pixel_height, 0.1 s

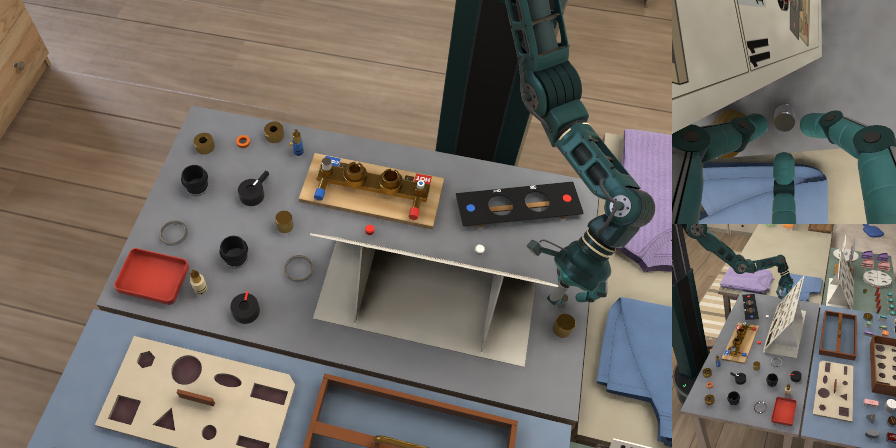R 408 1270 619, -1 100 0, 78 1 63, 32, tips 0 -24 152, 21 12 153, -21 12 152. Base. Camera 1321, -3 85 53, 100 3 0

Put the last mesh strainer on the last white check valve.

R566292045500499500501t500500500i500500500m499500500
